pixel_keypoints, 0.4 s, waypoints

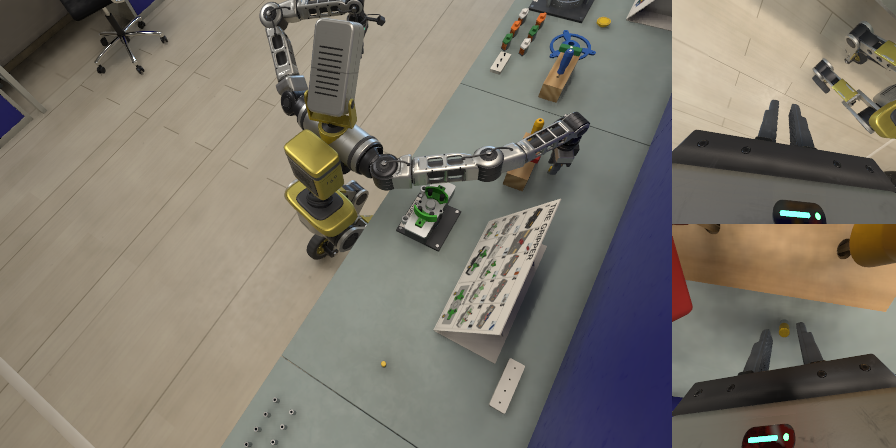R 739 -197 1448, 13 47 88, 14 -88 45, 35. L 90 -645 1604, 13 47 88, -30 86 -41, 16. Base. Camera 1316, -13 -46 -88

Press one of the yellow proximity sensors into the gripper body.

R725382506714425506713405506 L520203500 B500500500
